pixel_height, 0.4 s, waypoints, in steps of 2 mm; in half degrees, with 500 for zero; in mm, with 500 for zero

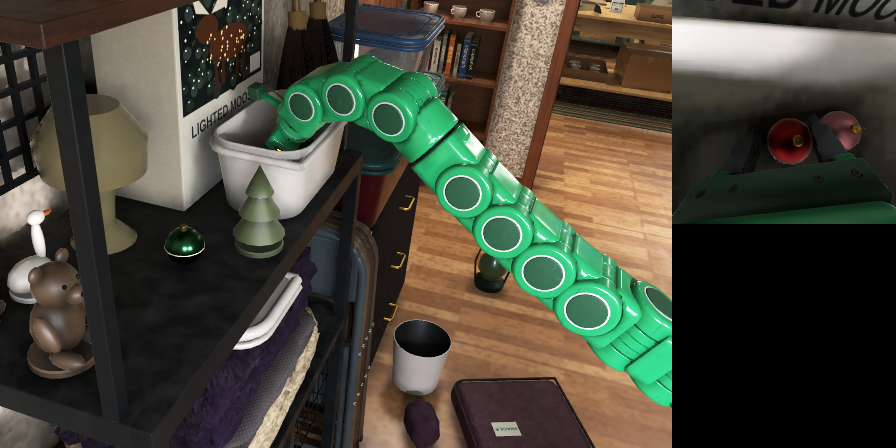R -97 498 1060, -42 80 42, 30 -32 90, 66. Camera 1734, 4 50 86, 100 -7 0

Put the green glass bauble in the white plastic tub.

R264156627502501504500
